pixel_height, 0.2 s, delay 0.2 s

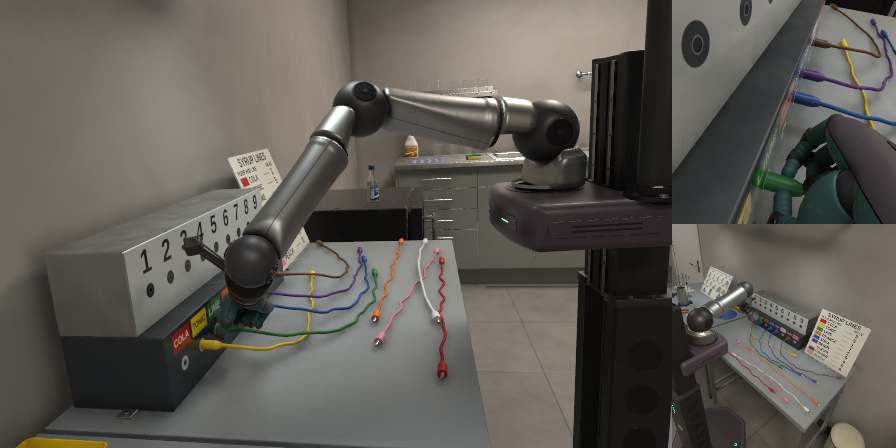R -225 370 837, -48 87 12, 22 -1 98, 3, tips 16 34 106, 18 58 108, 7 45 63, -10 43 56, -22 42 51. Base. Camera 416, -1 21 98, 100 7 0

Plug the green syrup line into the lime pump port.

R225333045500500500513t500490500i499511499m500499505r500498504l500498504 B500500500
